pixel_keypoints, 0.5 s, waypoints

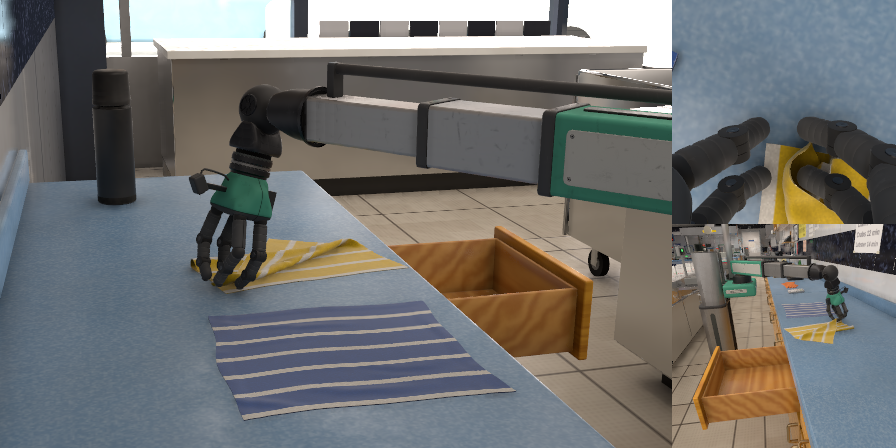R -163 74 1319, -24 97 5, -63 -19 75, 17, tips 19 -16 147, 18 17 147, -18 16 146, -18 -17 147. Camera 1184, 1 -96 -26

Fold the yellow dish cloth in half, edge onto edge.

R416461485405587486392580484t500500500i500500500m500500500r500500499
